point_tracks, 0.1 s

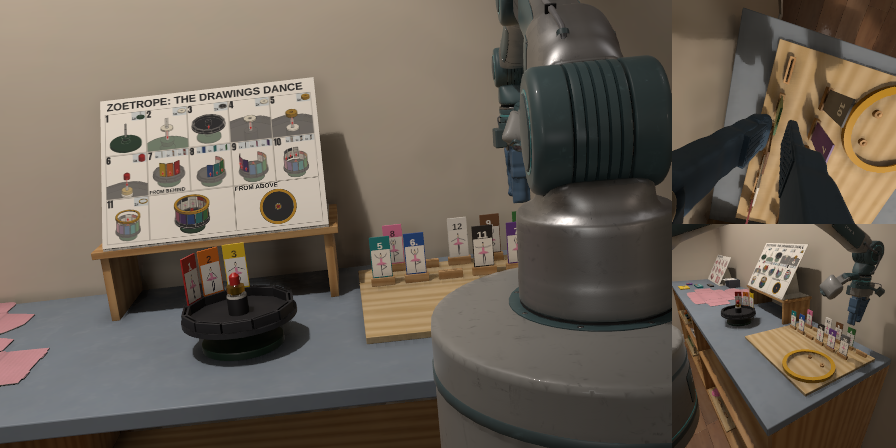R 358 -54 1481, 10 97 23, -1 23 -97, 15. Base. Camera 1213, -11 -97 -23
0: (516.7, 133.4, 1.454)
1: (517.8, 193.2, 1.499)
2: (522.0, 196.7, 1.464)
base: (0.000, 0.000, 0.000)

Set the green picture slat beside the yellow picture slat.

0: (518.8, 133.6, 1.455)
1: (520.1, 193.3, 1.500)
2: (524.4, 196.9, 1.466)
